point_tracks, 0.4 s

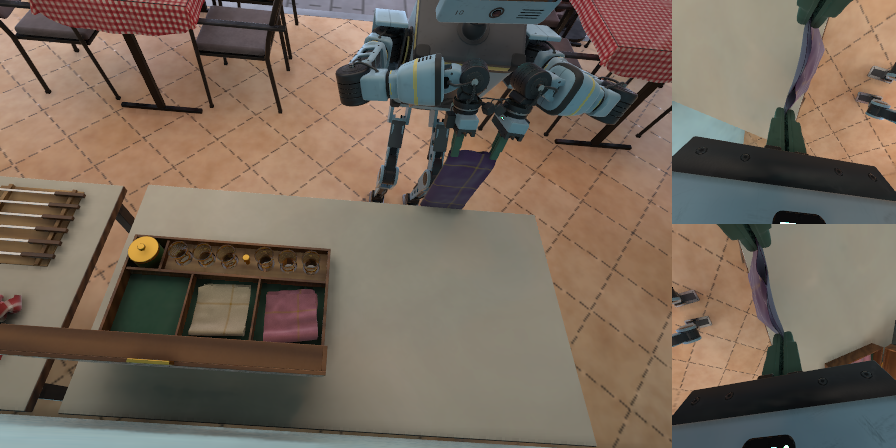R 337 -206 1004, -1 76 65, -3 65 -76, 2. L 450 -199 1006, -14 74 65, 3 -66 75, 2. Base. Camera 1022, 6 -50 -86
0: (463.9, 109.8, 0.925)
1: (452.7, 148.6, 1.012)
2: (454.4, 152.5, 0.996)
10: (512.7, 113.7, 0.928)
11: (491.6, 151.5, 1.014)
12: (494.0, 155.4, 0.998)
base: (0.000, 0.000, 0.000)

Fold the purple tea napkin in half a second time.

0: (465.5, 120.9, 0.908)
1: (453.8, 158.8, 0.996)
2: (455.4, 162.9, 0.981)
10: (515.2, 124.5, 0.911)
11: (493.4, 161.7, 0.999)
12: (495.6, 165.6, 0.984)
